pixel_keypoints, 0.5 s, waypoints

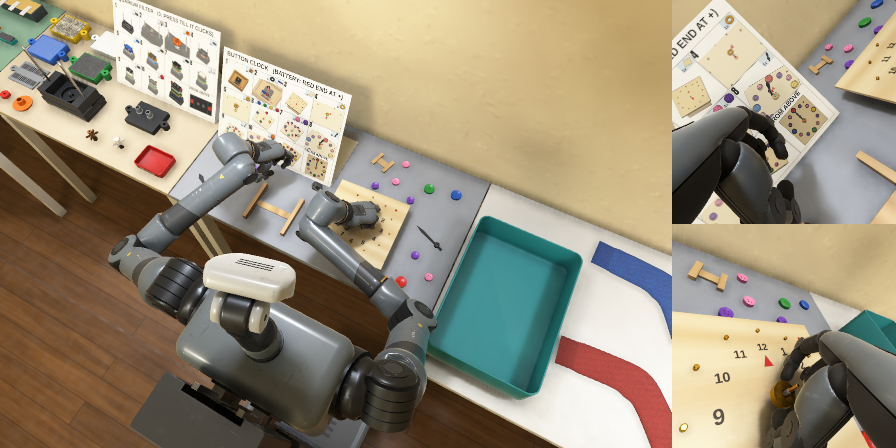R 73 -2 1386, 4 44 90, 95 -30 10, 19, tips 17 22 108, 26 70 109, 6 44 65, -14 43 58. L -171 -156 1398, 4 45 89, -70 65 -30, 12, tips 17 -27 107, 26 -66 109, 6 -44 75, -13 -40 67. Base. Camera 1283, -4 -45 -89

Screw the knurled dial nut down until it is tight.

R526465502523502498526489505t500500500i500500500m500500510r500498509 L434382500437423501443414499t500500500i500500500m500500500r500501500 B500500500
